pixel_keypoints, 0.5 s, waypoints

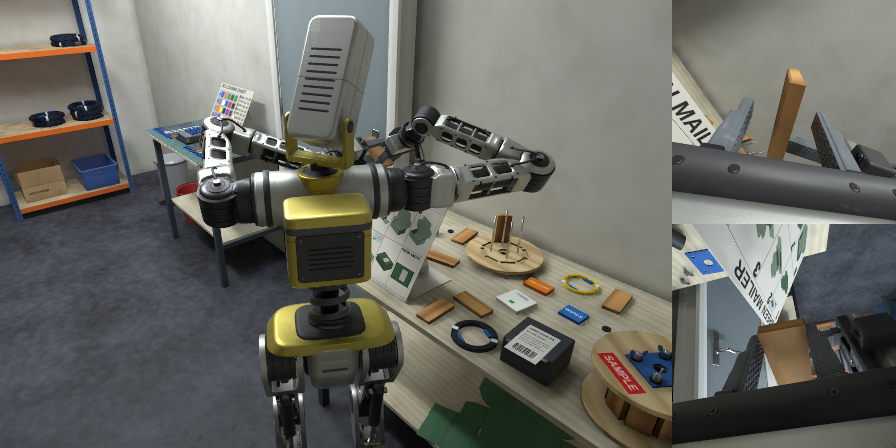R 147 -188 1394, -41 38 83, -79 30 -53, 45. L 122 -223 1418, 79 -30 53, 33 -53 -78, 63. Base. Camera 1620, -2 -89 -46

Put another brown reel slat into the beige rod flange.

R570372500555401498541407502 L508401500541385518538391483 B500500500
